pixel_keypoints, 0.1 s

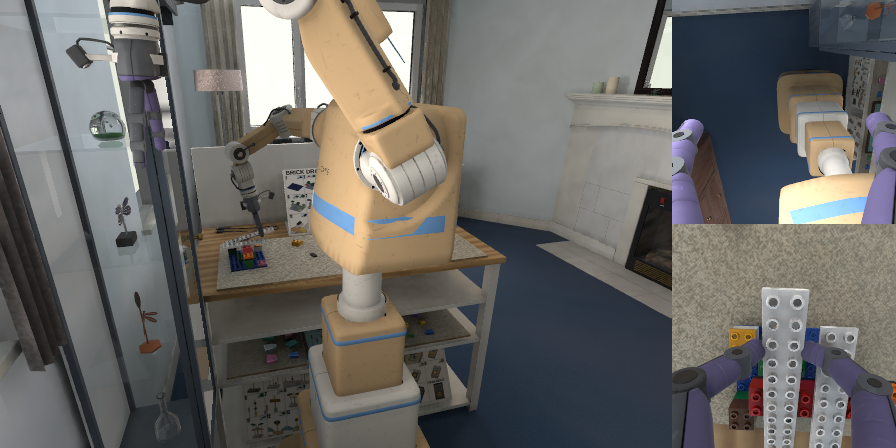R -282 28 1427, 19 89 41, 31 34 -89, 26, tips 0 -22 145, 0 20 146. L -277 -112 570, -4 94 34, -24 -34 91, 126, tips 0 75 146, 0 -74 147. Base. Camera 641, -1 -94 -35

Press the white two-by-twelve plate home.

R412465497424506494424510503t500516494i500478491 L303258500 B500500500
